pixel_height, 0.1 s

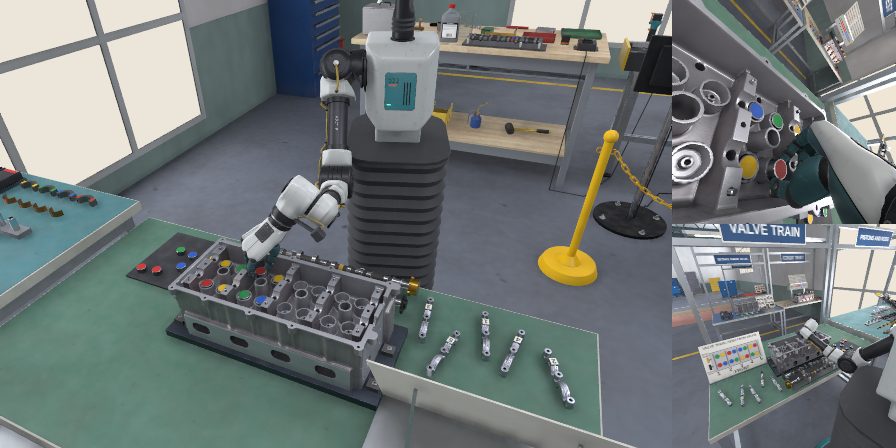R -203 722 856, -19 96 22, -76 0 -65, 12, tips 15 28 124, 15 65 125, 7 45 63, -10 43 56, -22 42 51. Base. Camera 853, -1 57 82, 100 3 0

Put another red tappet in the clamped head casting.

R259269132500500500499t500498500i500501500m500500500r500500500l500500500 B500500500
